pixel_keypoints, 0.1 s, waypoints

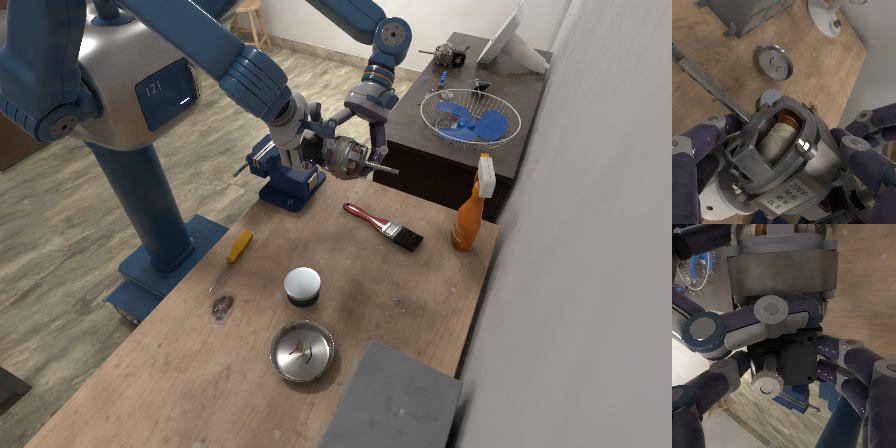R -47 -154 745, 27 16 95, -34 94 -6, 53, tips 0 -36 145, 12 34 147, -12 34 147. L 23 -121 737, -35 94 5, -85 -29 -45, 67, tips 0 45 145, 12 -36 146, -12 -42 147. Camera 726, 2 -67 -74

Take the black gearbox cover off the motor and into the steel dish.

R449339494479357494468399495t500506499i500496499m500496499 L533314498495392504526412494t500464491i500528493m500533490
